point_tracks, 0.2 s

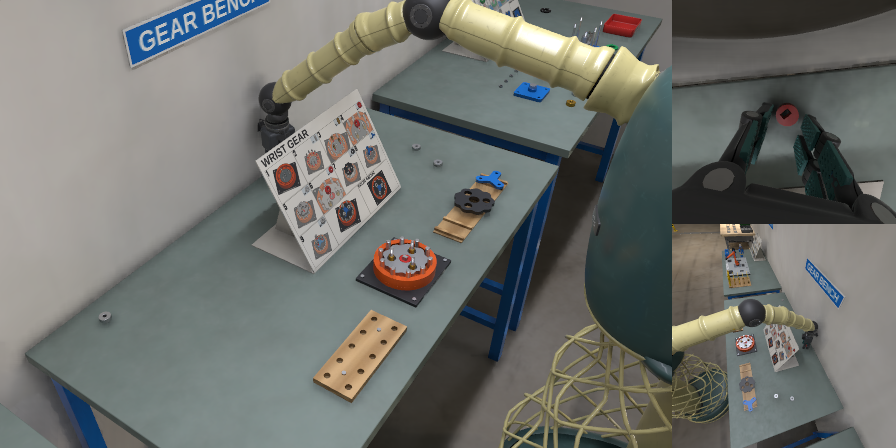R -155 -145 1784, 1 78 62, 83 -35 43, 40. Base. Camera 1019, -1 -78 -62
0: (277.2, 135.0, 1.710)
1: (270.9, 175.2, 1.771)
2: (289.3, 168.5, 1.797)
base: (0.000, 0.000, 0.000)

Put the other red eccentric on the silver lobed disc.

0: (277.5, 136.3, 1.711)
1: (271.2, 176.4, 1.773)
2: (289.5, 169.7, 1.799)
